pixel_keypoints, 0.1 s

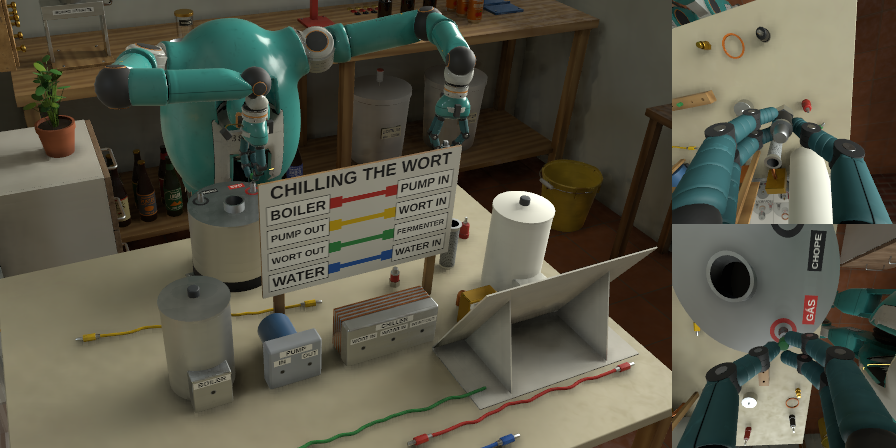R -201 -126 1743, -8 82 57, -48 -53 70, 2, tips 0 -13 145, 12 9 147, -12 3 145. L 290 -200 1882, -8 88 48, 98 -1 18, 11, tips 0 15 145, 12 -15 147, -12 -12 146. Base. Camera 1877, 2 -84 -55

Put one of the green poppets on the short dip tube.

R418356501418424502416420499t500504499i500492497m500500500 L615321500612386499605386501t500488495i500512495m500506498
